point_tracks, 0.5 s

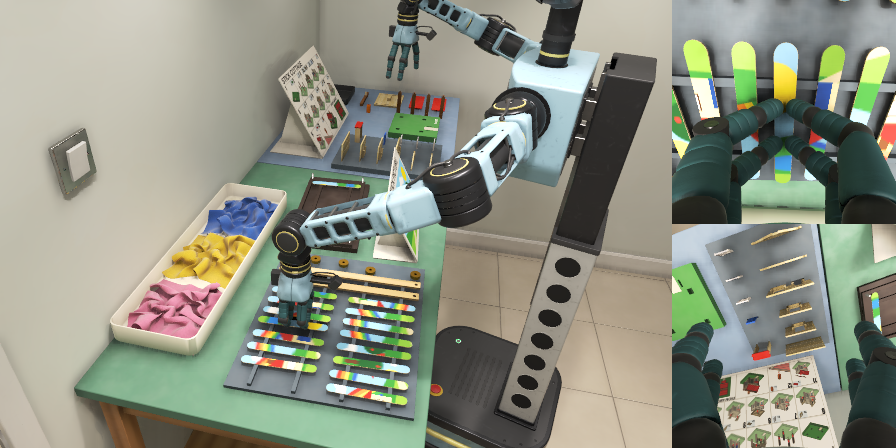R 205 -474 1574, -2 83 56, -48 48 -73, 112, tips 19 -66 131, 19 66 131, -19 66 131, -19 -66 131. L -81 199 1068, -2 83 55, -16 54 -82, 1, tips 19 9 129, 19 -8 129, -19 -9 129, -19 9 130. Base. Camera 798, 2 -83 -56
0: (405.7, 27.7, 1.507)
1: (409.9, 63.1, 1.622)
2: (393.4, 74.2, 1.526)
3: (0.019, -0.066, 0.131)
4: (0.019, 0.066, 0.131)
5: (-0.019, 0.066, 0.131)
6: (-0.019, -0.066, 0.131)
10: (294.9, 273.7, 1.001)
11: (294.8, 322.2, 1.059)
12: (297.2, 315.0, 1.077)
13: (0.019, 0.009, 0.129)
14: (0.019, -0.008, 0.129)
15: (-0.019, -0.009, 0.129)
16: (-0.019, 0.009, 0.130)
base: (0.000, 0.000, 0.000)

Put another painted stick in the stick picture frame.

0: (405.9, 27.6, 1.507)
1: (410.0, 63.1, 1.622)
2: (393.5, 74.1, 1.526)
10: (299.1, 243.3, 1.029)
11: (298.2, 291.8, 1.088)
12: (301.4, 285.9, 1.104)
13: (0.019, 0.000, 0.125)
14: (0.019, 0.007, 0.121)
15: (-0.019, 0.007, 0.122)
16: (-0.019, -0.008, 0.121)
